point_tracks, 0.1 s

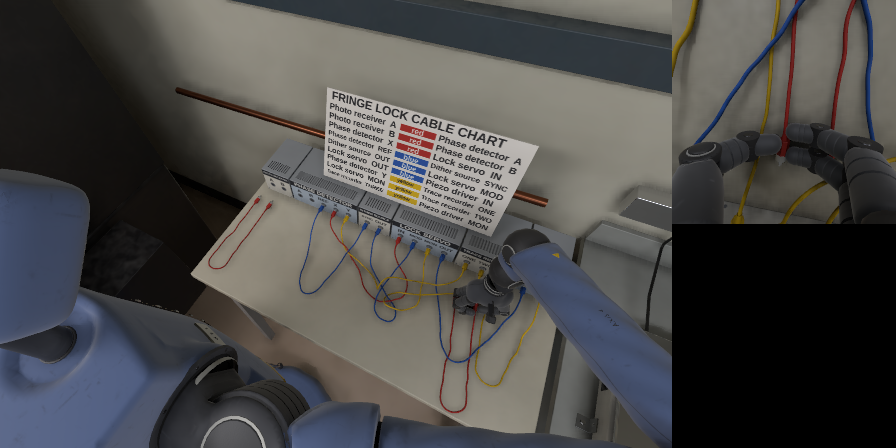R 403 248 997, 6 54 84, -96 -20 20, 4, tips 0 -15 157, 15 11 160, -15 13 160. Base. Camera 1001, -7 -54 -84
0: (486.8, 293.4, 0.897)
1: (478.3, 309.7, 0.995)
2: (469.7, 307.6, 1.000)
3: (0.000, -0.015, 0.157)
4: (0.015, 0.011, 0.160)
5: (-0.015, 0.013, 0.160)
base: (0.000, 0.000, 0.000)

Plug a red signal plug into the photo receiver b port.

0: (489.1, 290.3, 0.880)
1: (479.4, 307.0, 0.978)
2: (472.1, 305.3, 0.982)
3: (0.000, -0.004, 0.152)
4: (0.015, 0.002, 0.154)
5: (-0.015, 0.002, 0.154)
